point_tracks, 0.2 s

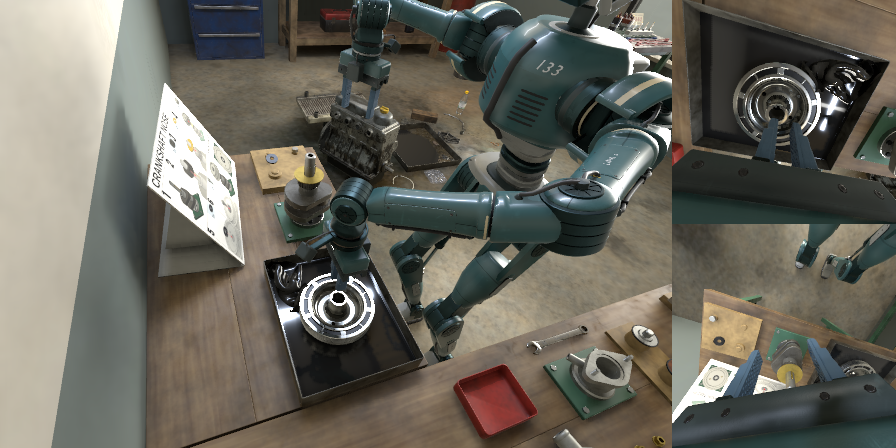R 53 -286 876, -11 71 70, 78 50 -38, 64. L 5 111 715, -11 70 70, -35 -69 63, 18. Base. Camera 699, 11 -71 -70
0: (364.9, 55.6, 0.792)
1: (343.2, 100.1, 0.892)
2: (370.6, 112.8, 0.860)
10: (345.2, 238.1, 0.630)
11: (334.3, 271.0, 0.727)
12: (341.1, 286.0, 0.703)
base: (0.000, 0.000, 0.000)

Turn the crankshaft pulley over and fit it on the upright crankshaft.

0: (379.7, 47.3, 0.812)
1: (356.9, 92.0, 0.911)
2: (385.0, 103.4, 0.880)
10: (345.0, 238.3, 0.634)
11: (333.9, 271.3, 0.730)
12: (340.5, 286.3, 0.706)
